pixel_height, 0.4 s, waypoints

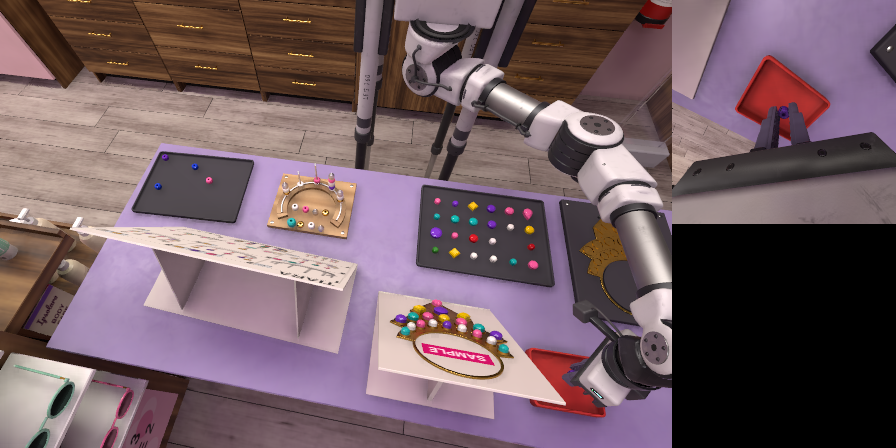R 406 658 69, 0 100 0, 77 0 64, 15. Base. Camera 714, -1 87 49, 100 1 0

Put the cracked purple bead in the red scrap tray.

R569374038500500500494
